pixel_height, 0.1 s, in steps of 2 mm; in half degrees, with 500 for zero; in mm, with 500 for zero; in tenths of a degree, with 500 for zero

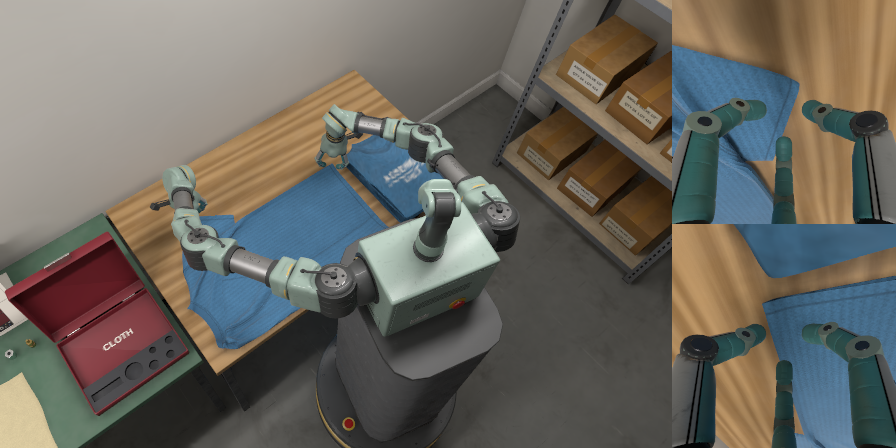R 18 1561 1147, -6 99 8, -10 7 -99, 40, tips 0 -28 147, 24 14 147, -24 14 147. L -440 1561 935, -11 98 14, -78 -17 60, 40, tips 0 28 147, 24 -14 146, -24 -14 146. Base. Camera 2445, 2 87 50, 100 -2 0

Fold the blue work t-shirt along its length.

R329160440500502500501t500500500i500500500m500500500 L187212440500502500501t500500500i500500500m500500500 B500500500
